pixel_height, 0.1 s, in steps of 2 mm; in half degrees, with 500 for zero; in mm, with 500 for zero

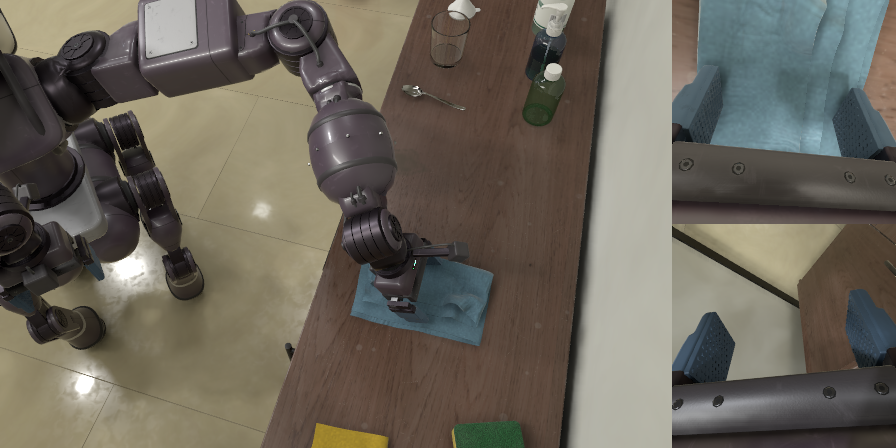R -438 735 358, 0 100 0, 89 0 46, 94. L 100 866 398, 48 87 -8, -29 8 -95, 93. Camera 1691, -4 85 52, 100 5 0

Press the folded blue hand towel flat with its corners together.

R060282478 L421287411501500500501
